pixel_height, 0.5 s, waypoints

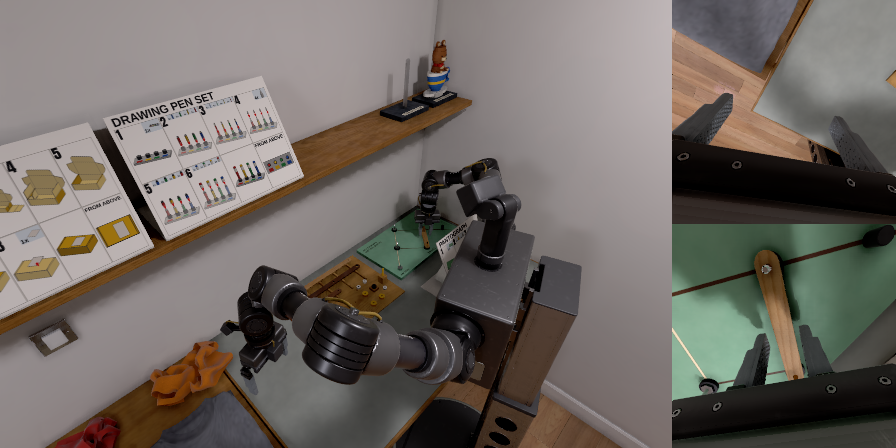R 384 1147 1457, 0 100 0, 100 0 -3, 35. L -197 840 546, 0 100 0, 49 0 87, 110. Base. Camera 1201, -2 59 80, 100 4 0

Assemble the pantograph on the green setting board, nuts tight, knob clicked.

R417228097500512500500 L268368360500500500500 B500500500
